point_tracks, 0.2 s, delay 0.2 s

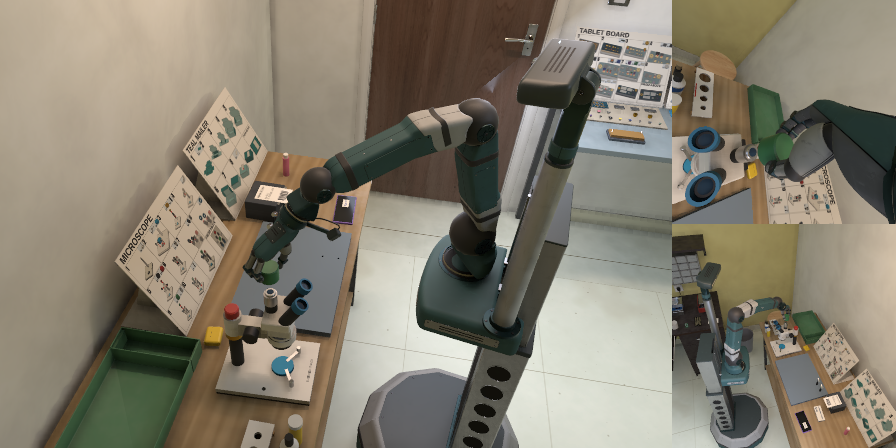R -149 102 1302, -14 61 78, -81 38 -44, 38, tips 14 20 124, 24 73 125, 6 73 125. Base. Camera 1321, 4 -75 -66
0: (271.1, 236.6, 1.209)
1: (279.3, 263.5, 1.315)
2: (256.6, 274.3, 1.289)
3: (0.014, 0.020, 0.124)
4: (0.024, 0.073, 0.125)
5: (0.006, 0.073, 0.125)
base: (0.000, 0.000, 0.000)

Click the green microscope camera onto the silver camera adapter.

0: (272.3, 245.8, 1.222)
1: (277.6, 273.2, 1.324)
2: (260.7, 281.3, 1.305)
3: (0.016, 0.047, 0.117)
4: (0.022, 0.059, 0.122)
5: (0.006, 0.061, 0.122)
base: (0.000, 0.000, -0.001)
